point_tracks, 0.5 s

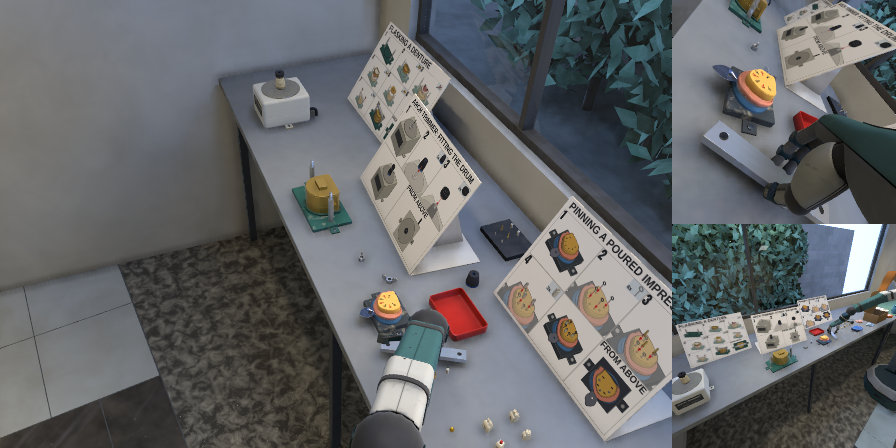R 191 271 1382, 4 75 67, 26 -65 71, 20, tips 15 30 124, 25 64 125, 5 66 125. Base. Camera 1940, 0 -75 -66
0: (425.8, 311.5, 1.302)
1: (421.0, 354.7, 1.367)
2: (424.0, 340.2, 1.396)
3: (0.015, 0.030, 0.124)
4: (0.025, 0.064, 0.125)
5: (0.005, 0.066, 0.125)
base: (0.000, 0.000, 0.000)

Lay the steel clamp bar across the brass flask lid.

0: (428.1, 297.5, 1.268)
1: (423.7, 339.7, 1.339)
2: (425.6, 330.6, 1.357)
3: (0.020, 0.064, 0.109)
4: (0.020, 0.041, 0.116)
5: (0.004, 0.057, 0.121)
